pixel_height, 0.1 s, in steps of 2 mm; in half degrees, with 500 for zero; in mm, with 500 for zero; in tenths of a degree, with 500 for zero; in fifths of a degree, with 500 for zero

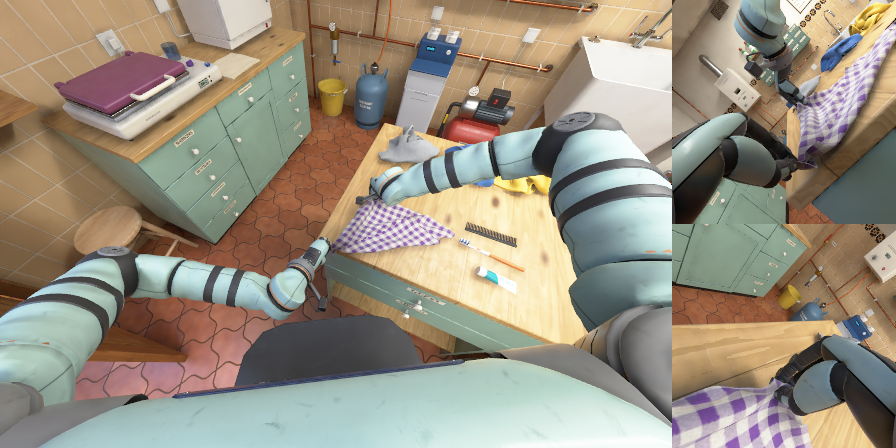R 123 568 451, 0 100 3, -2 -3 100, 0, tips 9 41 101, 18 44 104, 2 48 106. L -21 564 268, 21 87 45, -36 50 -79, 0, tips 14 -42 102, 16 -46 105, 4 -37 101. Base. Head -6 54. Camera 1426, 1 85 53, 100 -1 0

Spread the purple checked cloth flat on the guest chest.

R373195437502501500500t506516492i498487494m502490495 L325246438t502485492i500517492m500501499 B500500500
